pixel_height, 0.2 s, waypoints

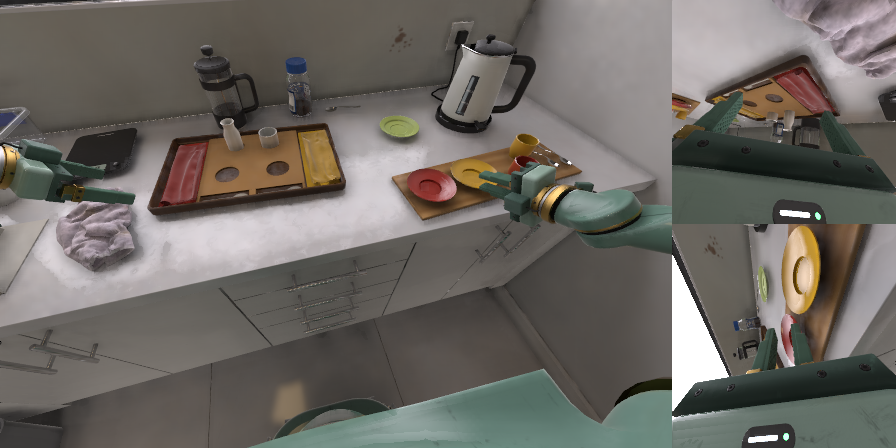R 337 372 412, -37 40 84, 36 89 -26, 21. L -431 322 345, 37 77 53, -82 0 58, 109. Base. Head -12 52. Camera 454, 0 79 62, 100 0 0

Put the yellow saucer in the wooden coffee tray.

R494186067492524513500 L109185131 B500500500 E500500
